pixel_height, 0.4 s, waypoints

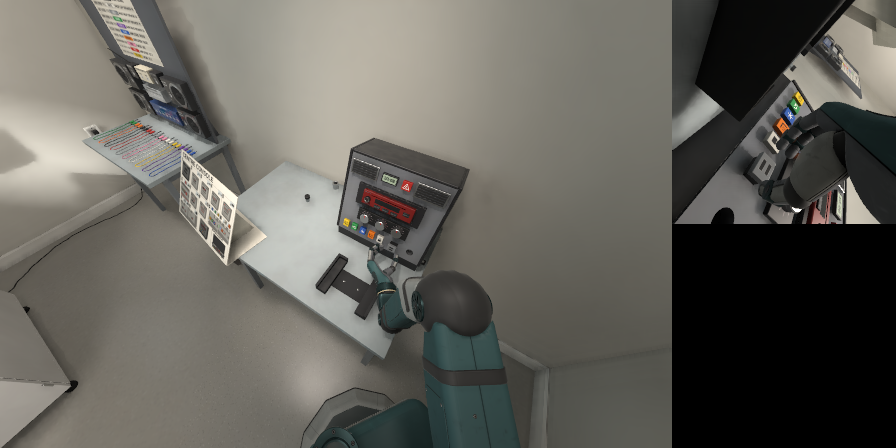R 186 688 424, 58 2 82, -82 1 58, 42, tips 15 18 124, 21 75 125, 4 75 125. Base. Head 70 51. Camera 786, 0 78 63, 100 0 0

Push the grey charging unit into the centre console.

R389251103500501500486t500506500i500493500m500493500 B500500500
